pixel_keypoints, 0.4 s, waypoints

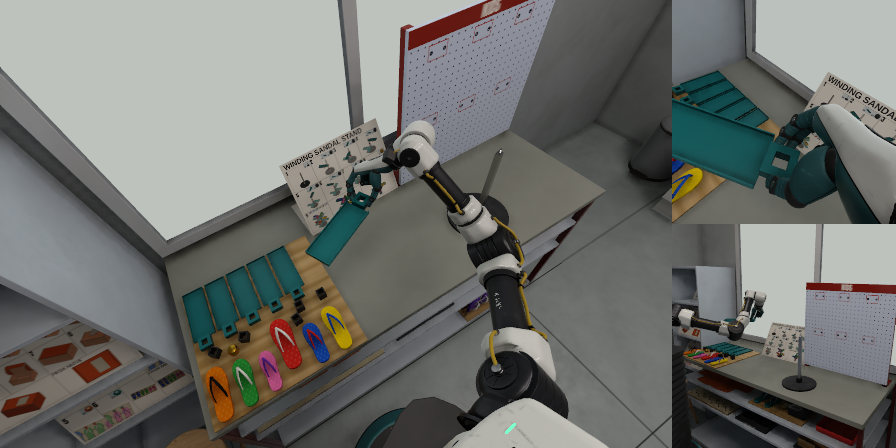R 70 -69 889, -14 84 52, -81 -40 42, 34, tips 15 22 124, 24 71 125, 7 71 125, -10 43 56, -22 42 50. Base. Camera 1025, -12 -60 -79

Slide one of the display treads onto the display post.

R533399499530465503518457496t505540484i498480493m499481493r500500500l500500500 B480426464
